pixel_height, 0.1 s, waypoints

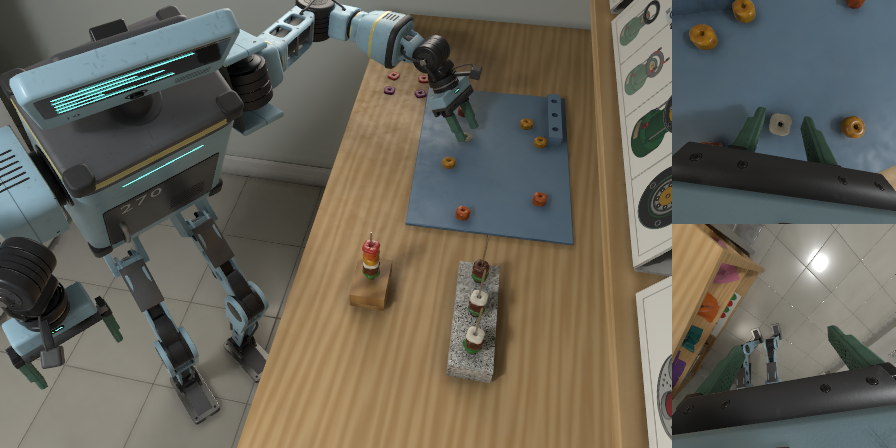R -421 812 453, 0 100 0, -78 0 -62, 110. L 278 1017 1169, 44 82 -36, -63 0 -78, 48. Base. Camera 1055, -3 76 65, 100 4 0

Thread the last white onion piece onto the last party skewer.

L465134023499498500501 B500500500
